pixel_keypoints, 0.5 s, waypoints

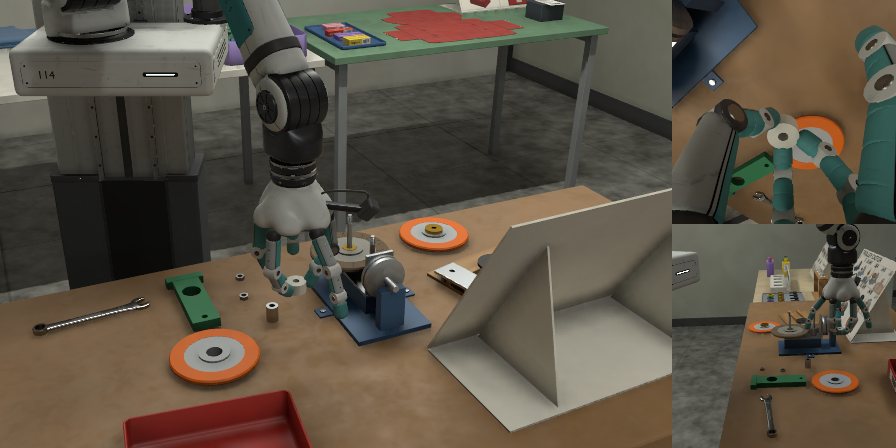R -55 76 1071, -1 89 45, -92 17 -35, 21, tips 0 -19 147, 89 -29 145, 11 15 146, -11 14 147, -88 -29 145. Camera 664, 1 -89 -45

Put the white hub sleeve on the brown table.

R457539530468650525450655531t500511495i500500500m497496497r507489493l500500500
